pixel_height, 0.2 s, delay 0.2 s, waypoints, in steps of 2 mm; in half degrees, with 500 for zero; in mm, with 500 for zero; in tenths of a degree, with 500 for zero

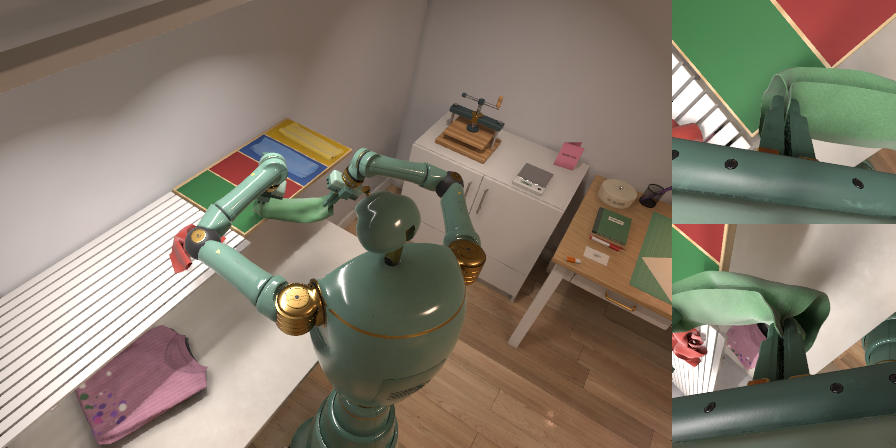R 53 1052 1154, -52 86 2, 85 51 11, 3. L -160 1048 1148, -22 91 35, 97 23 2, 3. Base. Camera 2302, 5 70 71, 100 -8 0

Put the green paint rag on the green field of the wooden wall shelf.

R308198633496519514499 L243187633504522511501 B500500500
